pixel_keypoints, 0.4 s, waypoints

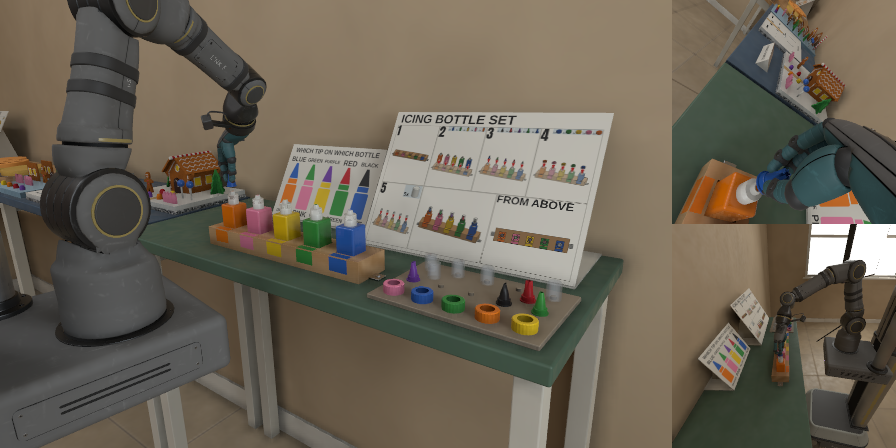R -226 -102 1041, 4 96 28, -49 -22 84, 6, tips 13 30 105, 20 48 105, 5 49 105. Base. Camera 329, -4 -96 -28

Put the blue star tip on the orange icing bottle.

R390348501396433504394432499t500504499i500498500m500498500 B500500500
